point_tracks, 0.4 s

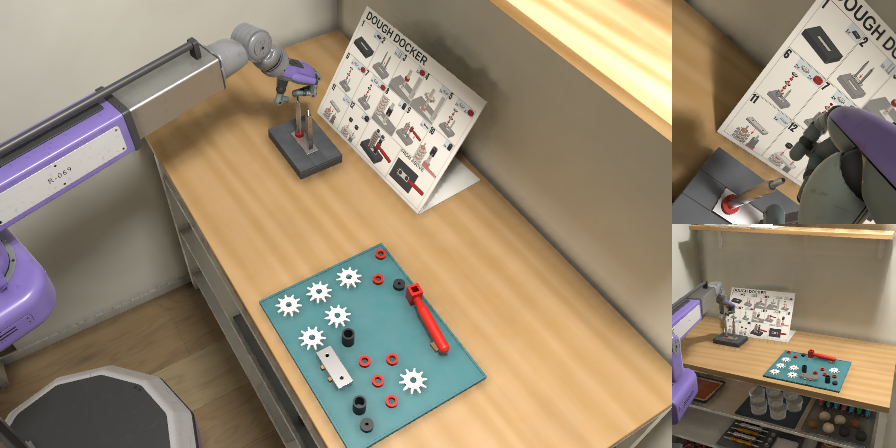R -89 -292 1554, -3 64 76, 87 -37 34, 24, tips 16 18 106, 16 78 105, 6 36 87, -8 32 78, -18 32 70. Base. Camera 1172, 0 -63 -78
0: (295.9, 55.2, 1.462)
1: (288.4, 101.0, 1.546)
2: (305.1, 95.3, 1.561)
3: (0.016, 0.018, 0.106)
4: (0.016, 0.078, 0.105)
5: (0.006, 0.036, 0.087)
6: (-0.008, 0.032, 0.078)
7: (-0.018, 0.032, 0.070)
base: (0.000, 0.000, 0.000)

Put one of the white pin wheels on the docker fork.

0: (296.3, 59.8, 1.417)
1: (289.2, 106.9, 1.502)
2: (306.3, 100.1, 1.518)
4: (0.016, 0.079, 0.105)
5: (0.006, 0.037, 0.087)
6: (-0.008, 0.031, 0.077)
7: (-0.018, 0.033, 0.071)
